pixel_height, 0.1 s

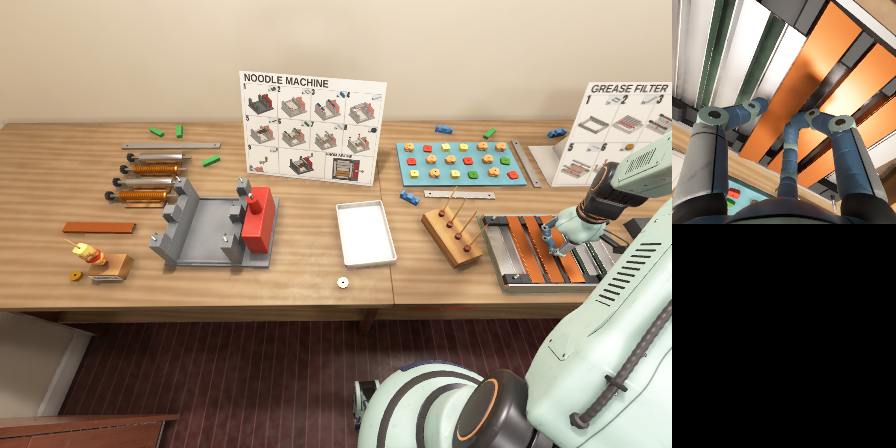R 595 660 353, 17 99 -1, -99 17 -1, 24, tips 0 -29 147, 6 15 140, -6 14 141. Base. Head 0 57. Camera 696, 0 84 54, 100 0 0

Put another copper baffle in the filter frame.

R557245037500500500508t500495500i507502501m493503501 B500500500
